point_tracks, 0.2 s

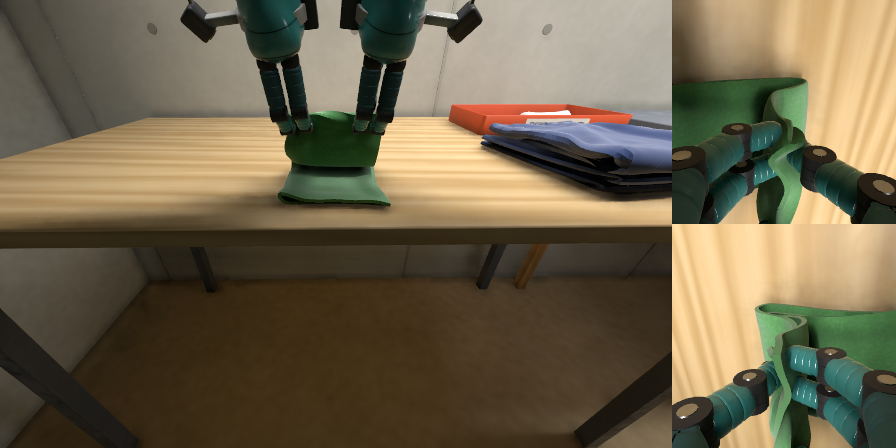R 42 -140 336, -8 50 86, -4 86 -50, 0, tips 0 -8 146, 12 9 145, -12 9 146. L -51 -140 336, 8 51 85, -3 -86 52, 0, tips 0 8 145, 12 -9 145, -12 -8 146. Base. Head 0 32. Camera 153, 0 -85 -53
0: (390.3, 6.0, 0.232)
1: (366.2, 113.1, 0.341)
2: (366.5, 122.9, 0.331)
3: (0.000, -0.008, 0.146)
4: (0.012, 0.009, 0.145)
5: (-0.012, 0.009, 0.146)
10: (270.2, 5.8, 0.234)
11: (297.4, 113.5, 0.341)
12: (296.7, 123.1, 0.331)
13: (0.000, 0.008, 0.145)
14: (0.012, -0.009, 0.145)
15: (-0.012, -0.008, 0.146)
base: (0.000, 0.000, 0.000)
head: (0.001, 0.559)

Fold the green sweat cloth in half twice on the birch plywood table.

0: (391.4, 4.9, 0.232)
1: (367.0, 112.4, 0.341)
2: (367.4, 122.2, 0.330)
3: (0.000, 0.023, 0.125)
4: (0.012, -0.011, 0.135)
5: (-0.012, -0.015, 0.134)
10: (269.2, 4.6, 0.234)
11: (296.6, 112.7, 0.341)
12: (296.0, 122.3, 0.331)
13: (0.000, -0.022, 0.126)
14: (0.012, 0.014, 0.135)
15: (-0.012, 0.016, 0.134)
